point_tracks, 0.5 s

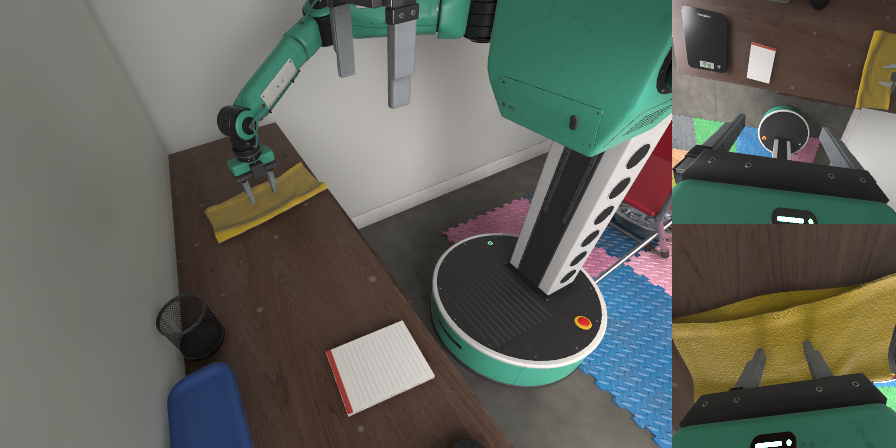R -202 -85 883, 13 72 68, 83 -46 33, 56. L 37 -162 352, 12 73 67, -40 -58 71, 110. Camera 1342, -12 -72 -68
0: (248.6, 154.8, 0.801)
1: (249.5, 198.2, 0.870)
2: (274.2, 186.5, 0.895)
10: (361.2, -69.2, 0.272)
11: (343.5, 63.7, 0.398)
12: (400.8, 94.2, 0.306)

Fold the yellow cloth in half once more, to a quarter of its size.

0: (249.6, 156.8, 0.806)
1: (250.4, 199.8, 0.875)
2: (274.9, 188.3, 0.900)
10: (361.4, -69.2, 0.272)
11: (343.8, 63.6, 0.398)
12: (400.9, 94.0, 0.306)
